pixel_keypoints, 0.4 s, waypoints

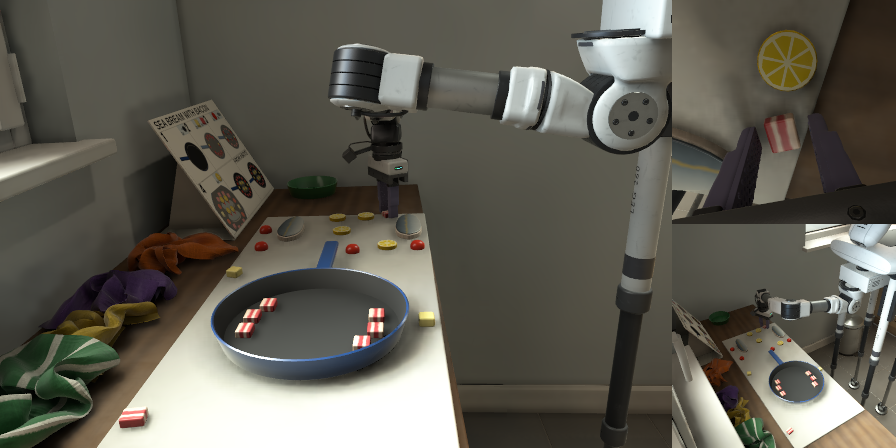R 119 -32 1231, 6 95 31, -35 -27 90, 37. Base. Camera 391, -6 -95 -31

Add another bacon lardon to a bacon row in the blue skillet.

R549400500555481507548475493 B500500500
